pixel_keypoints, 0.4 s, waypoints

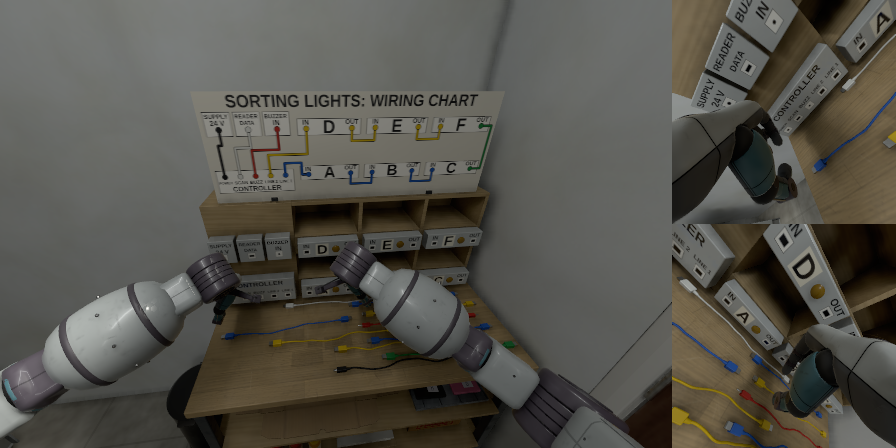R 89 221 766, 36 80 48, -10 -48 87, 20, tips 21 30 153, 22 86 154, 8 54 93. L -332 251 724, -36 84 41, 10 47 -88, 21, tips 24 -29 133, 25 -87 135, 9 -54 93. Base. Head 0 29. Camera 695, 0 -88 -48

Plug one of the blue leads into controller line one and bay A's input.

R493591564511633555508616562t500500500i500500500m500500500 L403611556390660547393643545t500500500i500500500m500500500 B500500500
